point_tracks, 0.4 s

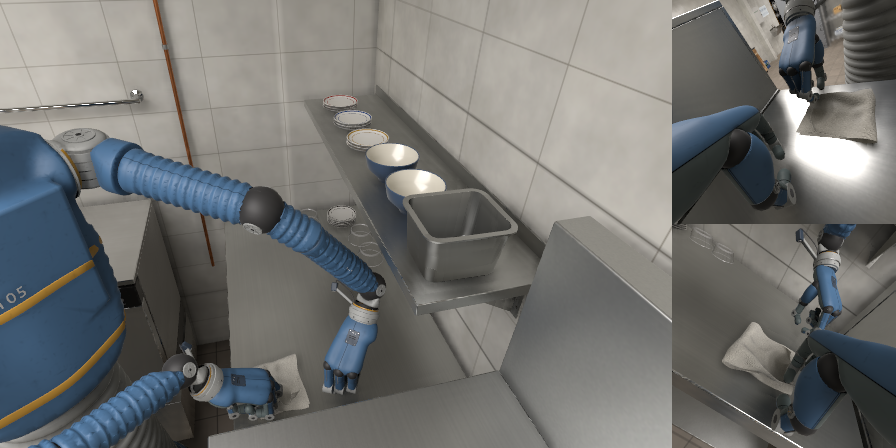R -231 535 1206, 4 81 58, 96 -18 20, 13, tips 30 47 176, 31 103 178, 11 70 119, -19 64 106. L 14 470 1261, -1 81 58, 43 -52 73, 9, tips 30 -50 176, 32 -101 179, 11 -70 120, -18 -65 107. Camera 2003, 0 -82 -58
0: (248.4, 384.2, 1.136)
1: (249.2, 410.2, 1.203)
2: (260.6, 407.1, 1.209)
3: (0.030, 0.047, 0.176)
4: (0.031, 0.103, 0.178)
5: (0.011, 0.070, 0.119)
6: (-0.019, 0.064, 0.106)
10: (340.4, 354.1, 1.191)
11: (341.8, 375.2, 1.272)
12: (337.7, 383.0, 1.250)
13: (0.030, -0.050, 0.176)
14: (0.032, -0.101, 0.179)
15: (0.011, -0.070, 0.120)
16: (-0.018, -0.065, 0.107)

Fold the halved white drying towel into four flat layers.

0: (238.3, 386.0, 1.123)
1: (239.4, 412.1, 1.190)
2: (251.0, 409.0, 1.196)
4: (0.031, 0.102, 0.178)
10: (340.5, 354.0, 1.191)
11: (341.9, 375.2, 1.272)
12: (337.7, 383.0, 1.250)
14: (0.031, -0.101, 0.179)
